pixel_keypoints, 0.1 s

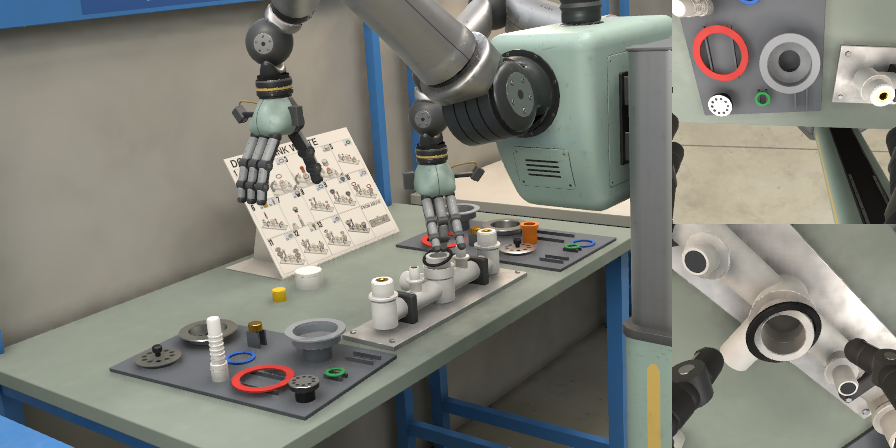R 194 24 1828, 9 96 26, 12 24 -96, 76, tips 0 -48 145, 23 99 132, 0 46 146, -23 101 131. L -85 -66 1579, 9 96 25, 68 -24 69, 126, tips 0 76 145, 23 -74 147, 0 -74 147, -23 -74 147. Base. Camera 641, -9 -96 -25

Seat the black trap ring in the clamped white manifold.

R595425500597507497602525502t500506500i500504497m500495500r500502498 L441332500478426500416454500
